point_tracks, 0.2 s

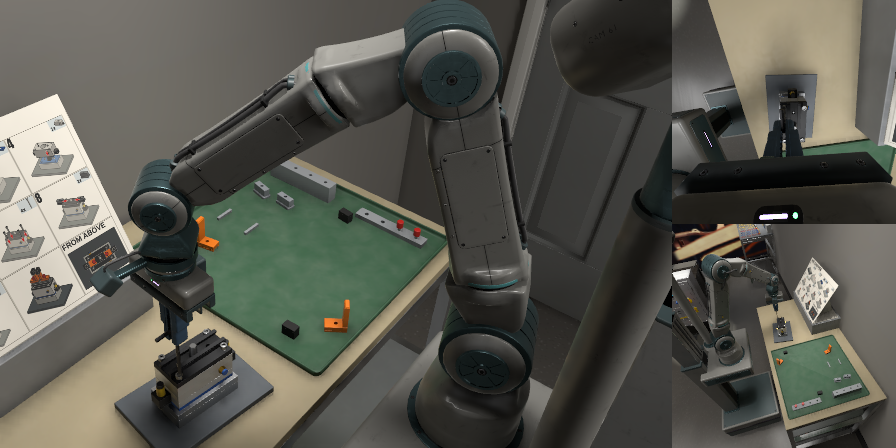R -214 144 960, -8 78 62, -76 -45 47, 4. Base. Camera 922, 8 -78 -62
0: (169.2, 264.0, 0.886)
1: (180.9, 335.7, 0.954)
2: (169.0, 326.3, 0.966)
base: (0.000, 0.000, 0.000)

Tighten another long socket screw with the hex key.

0: (169.2, 263.9, 0.885)
1: (182.0, 332.3, 0.958)
2: (167.5, 329.4, 0.960)
